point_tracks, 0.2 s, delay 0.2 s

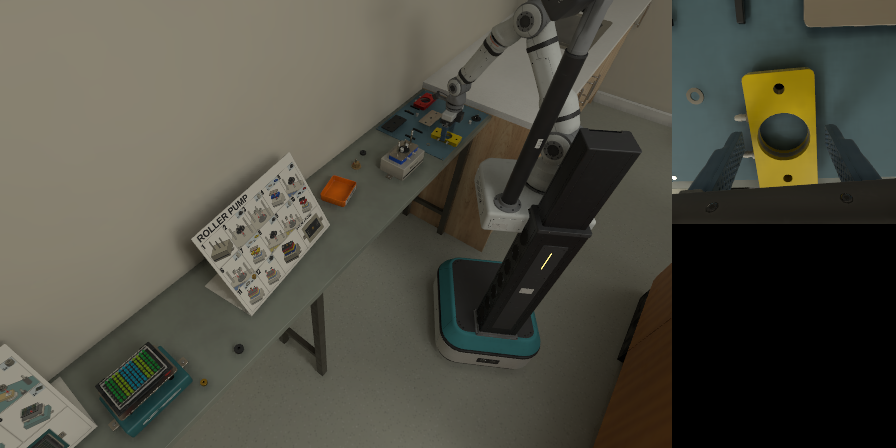R 474 -387 1712, 0 65 76, 59 -61 53, 73. Base. Camera 1947, 0 -66 -75
0: (452.4, 107.7, 1.621)
1: (441.3, 137.6, 1.687)
2: (450.9, 126.9, 1.736)
base: (0.000, 0.000, 0.000)

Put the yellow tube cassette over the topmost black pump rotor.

0: (451.9, 109.7, 1.628)
1: (440.8, 139.5, 1.694)
2: (450.5, 128.7, 1.743)
